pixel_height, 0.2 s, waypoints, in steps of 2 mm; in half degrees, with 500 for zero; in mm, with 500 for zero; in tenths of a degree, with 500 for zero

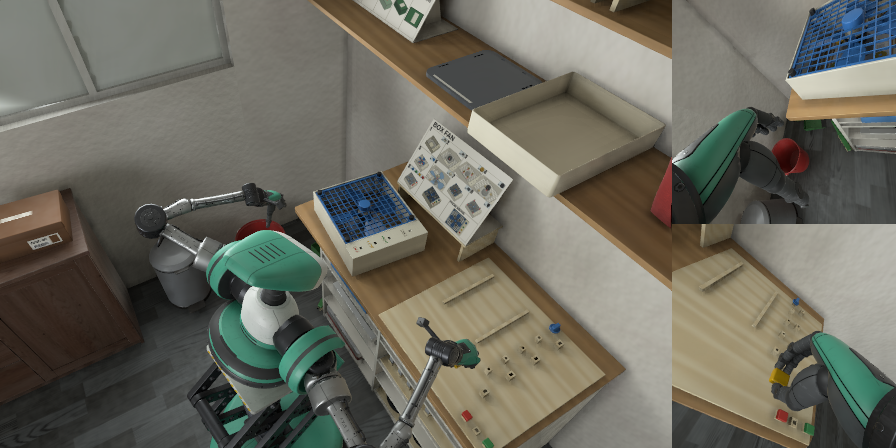R 349 1313 633, 1 100 0, 88 -1 48, 17, tips 15 31 124, 24 63 125, 7 63 125, -10 43 56, -22 42 51. L -237 1325 1243, 0 100 1, -43 1 -90, 96, tips 15 12 123, 21 -106 124, 4 -106 125, -13 -107 122, -28 -104 102. Base. Camera 2271, 0 74 67, 100 1 0

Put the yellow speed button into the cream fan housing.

R444342479500501501485t502516495i499491497m499492497r500500500l501499501 L275213473500500500500 B500500500
